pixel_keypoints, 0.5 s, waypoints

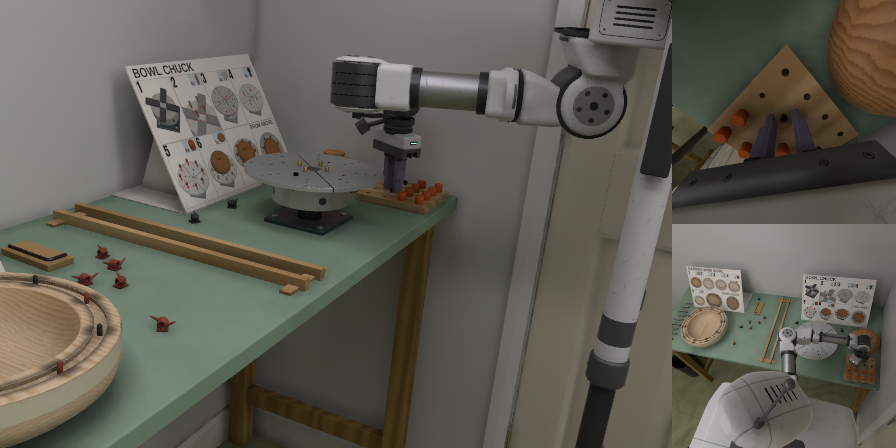R 126 -86 1641, -6 94 32, -54 -30 78, 22. Base. Camera 468, 8 -94 -32

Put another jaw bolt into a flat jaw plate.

R560355498558436504553433493
